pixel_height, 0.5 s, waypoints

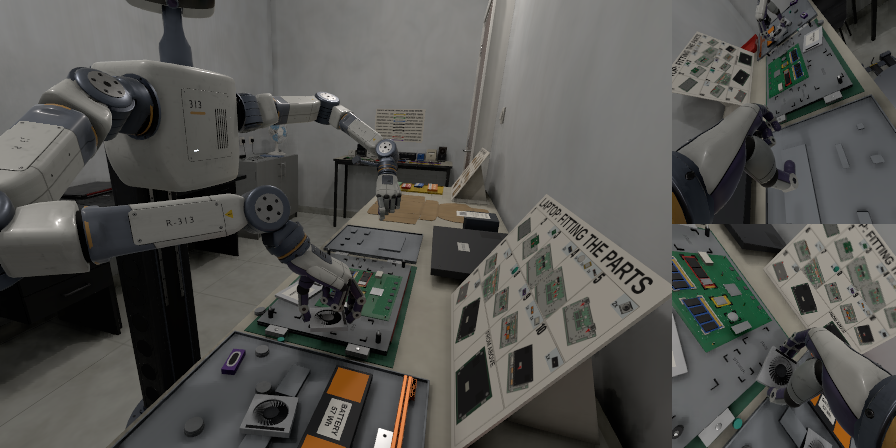R -6 326 505, 1 100 0, 100 -1 9, 59, tips 15 10 124, 23 85 126, 6 85 125, -10 42 56, -22 41 51. L 151 289 996, 0 100 0, 7 0 100, 34, tips 15 -13 109, 15 -80 110, 6 -44 75, -10 -40 66, -21 -39 60. Base. Camera 380, 1 30 95, 100 -3 0

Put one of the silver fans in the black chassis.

R346306050501539502486t500514499i499493500m500492499r500500500l500500500 L380217091500500500499t500500500i500500499m500500500r500500500l500500501 B500500500
